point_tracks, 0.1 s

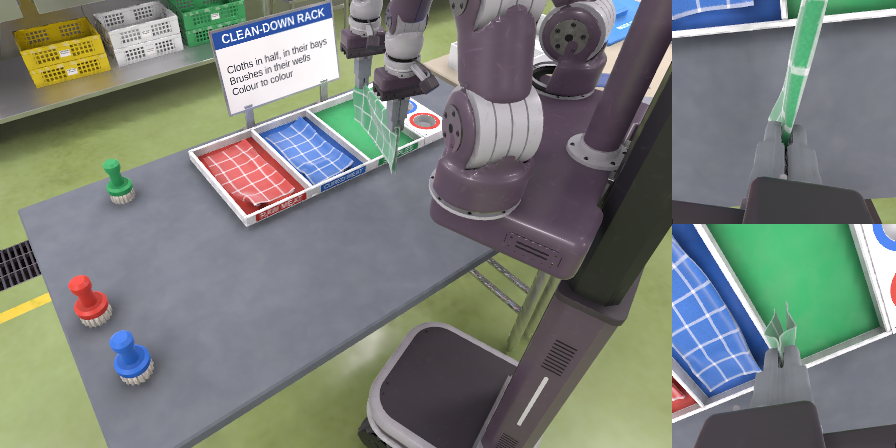R 61 -338 1179, -1 72 69, 94 -23 25, 2. L 125 -212 1049, -1 72 70, 94 -23 25, 7. Base. Camera 758, 1 -72 -70
0: (363.4, 30.4, 1.096)
1: (356.4, 81.2, 1.177)
2: (365.3, 79.7, 1.182)
10: (400.0, 69.5, 0.965)
11: (400.1, 121.4, 1.052)
12: (388.6, 123.7, 1.046)
base: (0.000, 0.000, 0.000)

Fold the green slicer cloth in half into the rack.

0: (363.2, 30.4, 1.095)
1: (356.1, 81.3, 1.175)
2: (365.4, 79.7, 1.181)
10: (399.8, 69.8, 0.964)
11: (399.8, 121.7, 1.051)
12: (388.8, 123.9, 1.045)
base: (0.000, -0.027, -0.016)
